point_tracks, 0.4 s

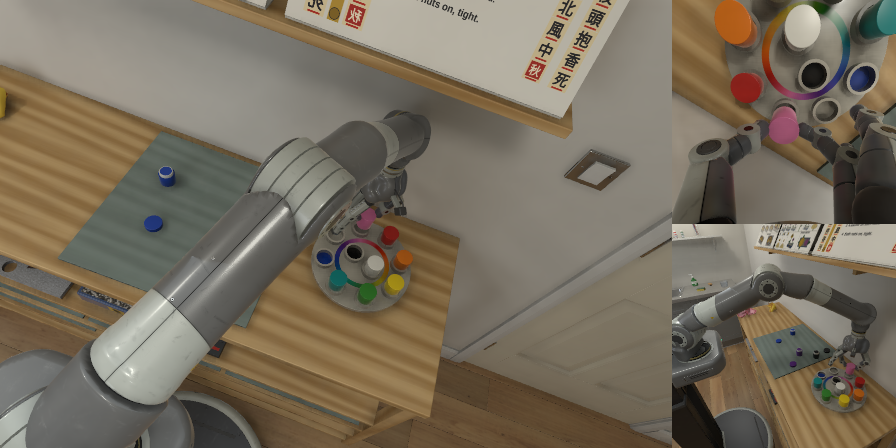R 83 -28 1045, -19 54 82, -94 15 -31, 35, tips 0 -31 175, 30 95 176, 0 27 178, -30 95 177. Base. Camera 926, 19 -53 -82
0: (381.1, 182.8, 0.947)
1: (377.5, 210.6, 1.054)
2: (357.7, 213.6, 1.036)
3: (0.000, -0.031, 0.175)
4: (0.030, 0.095, 0.176)
5: (0.000, 0.027, 0.178)
6: (-0.030, 0.095, 0.177)
base: (0.000, 0.000, 0.000)

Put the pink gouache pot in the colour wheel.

0: (379.5, 185.3, 0.954)
1: (373.8, 213.0, 1.059)
2: (359.3, 215.2, 1.047)
3: (0.000, -0.017, 0.172)
5: (0.000, 0.008, 0.171)
6: (-0.030, 0.094, 0.177)
